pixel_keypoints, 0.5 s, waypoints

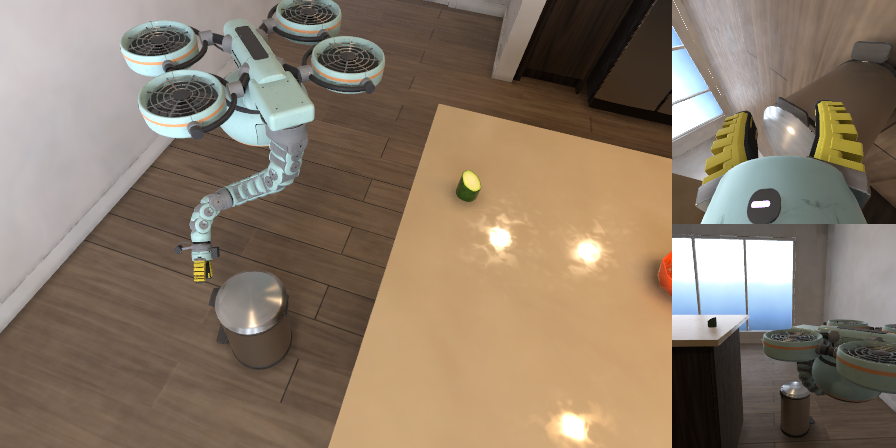R -459 188 1438, 5 100 5, -3 -5 100, 60. Camera 1677, 4 -61 -79

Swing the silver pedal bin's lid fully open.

R372555512372609516376602508
